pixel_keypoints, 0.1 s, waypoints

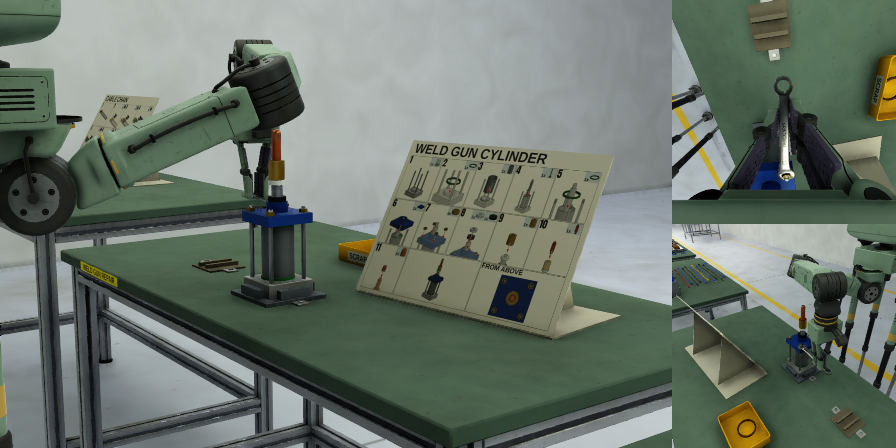R -154 -66 1821, 0 99 16, 89 -7 45, 12. Base. Camera 408, 0 -99 -17

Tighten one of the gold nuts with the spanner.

R433351505429446509439445503 B500500500
